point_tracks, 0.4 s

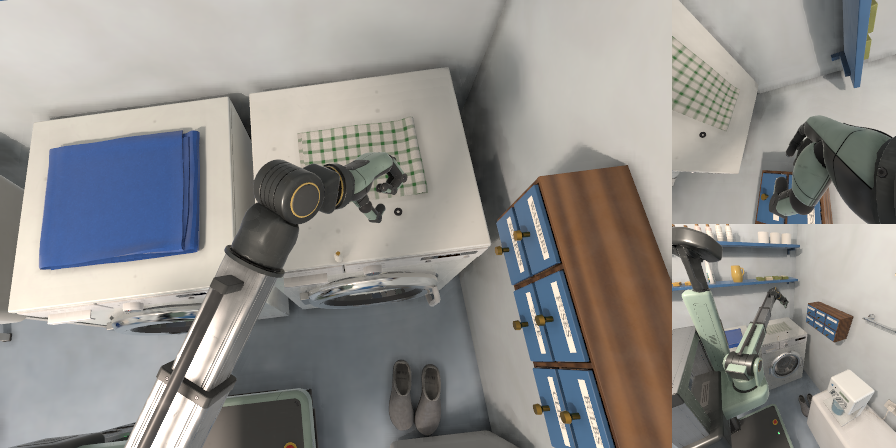R 93 -42 709, 59 48 65, 42 -87 27, 20, tips 16 23 107, 17 71 108, 6 43 75, -10 41 66. Camera 1034, -6 -31 -95
0: (350.2, 157.4, 0.631)
1: (385.0, 208.3, 0.704)
2: (393.9, 188.6, 0.714)
3: (0.016, 0.023, 0.107)
4: (0.017, 0.071, 0.108)
5: (0.006, 0.043, 0.075)
6: (-0.010, 0.041, 0.066)

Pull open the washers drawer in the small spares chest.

0: (411.3, 196.8, 0.651)
1: (455.6, 232.0, 0.713)
2: (457.4, 210.4, 0.725)
